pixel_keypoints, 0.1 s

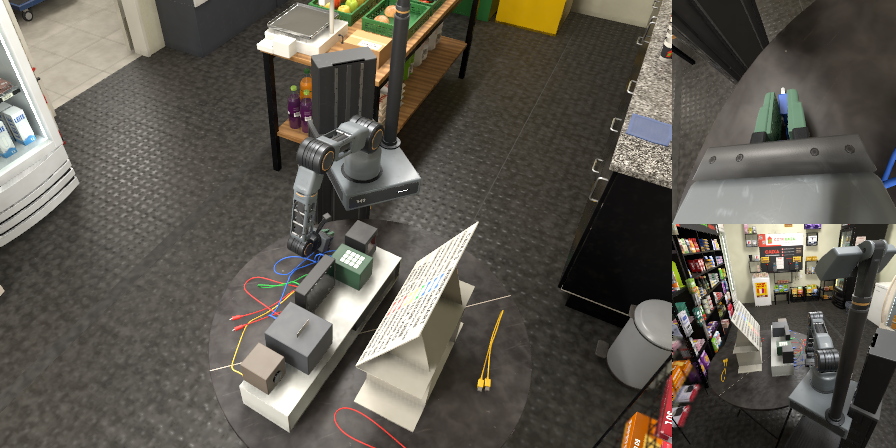R -29 43 2064, 50 -15 85, 81 42 -40, 12. Base. Camera 1535, 1 -70 -72

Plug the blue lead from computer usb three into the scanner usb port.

R473519492489509491493512493 B500500500
